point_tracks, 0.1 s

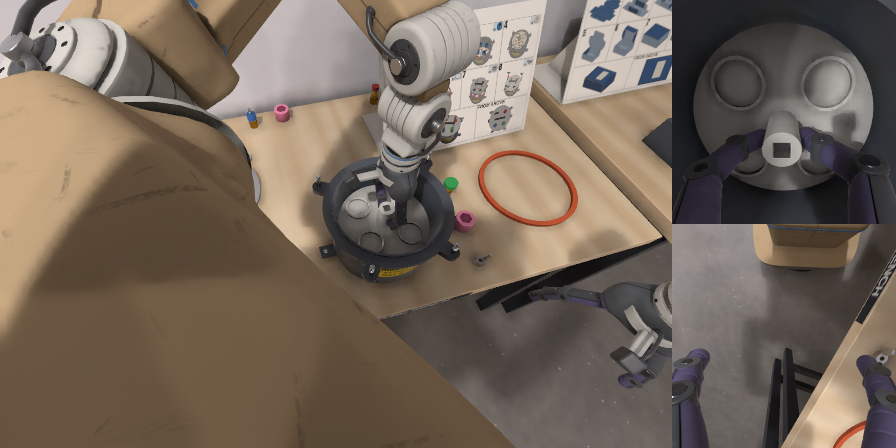R 364 165 432, 0 50 87, -57 -71 41, 126, tips 0 -74 146, 0 74 147. L 98 -23 562, 1 51 86, -31 -82 48, 23, tips 0 19 146, 0 -21 146. Base. Head 55 60. Camera 586, 0 -50 -87
0: (656.5, 315.6, 0.328)
1: (627.9, 379.2, 0.402)
2: (537.2, 294.0, 0.462)
3: (0.000, -0.074, 0.146)
4: (0.000, 0.074, 0.147)
10: (396.2, 169.9, 0.458)
11: (381.1, 202.3, 0.572)
12: (389.8, 220.1, 0.551)
13: (0.000, 0.019, 0.146)
14: (0.000, -0.021, 0.146)
base: (0.000, 0.000, 0.000)
head: (0.959, 1.046)

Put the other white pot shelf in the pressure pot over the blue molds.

0: (656.3, 315.5, 0.328)
1: (627.7, 379.0, 0.402)
2: (537.1, 293.8, 0.462)
10: (394.6, 174.9, 0.468)
11: (381.7, 208.7, 0.578)
12: (387.2, 220.2, 0.564)
13: (0.000, 0.003, 0.139)
14: (0.000, 0.003, 0.136)
